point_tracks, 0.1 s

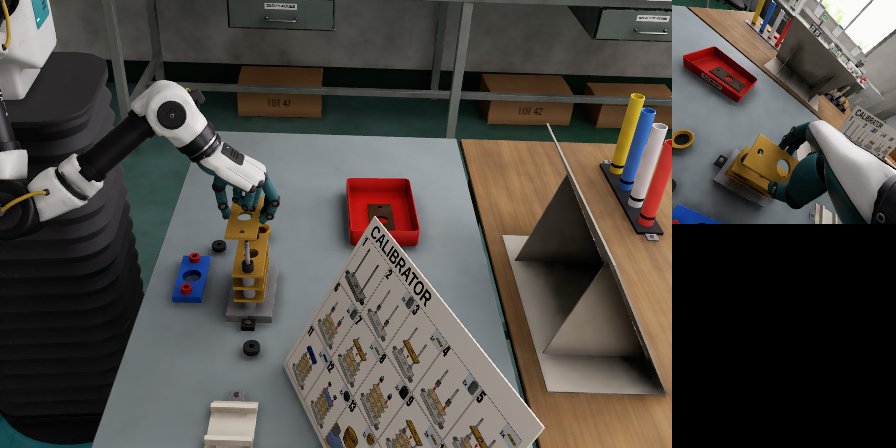R -155 -20 1221, -3 82 57, 100 4 0, 45, tips 15 17 124, 24 77 125, 6 77 125, -10 42 56, -22 42 51. Base. Camera 1683, 3 -81 -58
0: (241.1, 149.6, 1.152)
1: (224.9, 210.8, 1.221)
2: (263.4, 212.2, 1.221)
3: (0.015, 0.017, 0.124)
4: (0.024, 0.077, 0.125)
5: (0.006, 0.077, 0.125)
6: (-0.010, 0.042, 0.056)
7: (-0.022, 0.042, 0.051)
base: (0.000, 0.000, 0.000)

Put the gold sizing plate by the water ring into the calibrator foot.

0: (246.0, 152.1, 1.151)
1: (234.2, 213.5, 1.220)
2: (264.0, 214.5, 1.220)
3: (0.019, 0.058, 0.110)
4: (0.022, 0.055, 0.120)
5: (0.005, 0.055, 0.118)
6: (-0.011, 0.042, 0.057)
7: (-0.021, 0.041, 0.052)
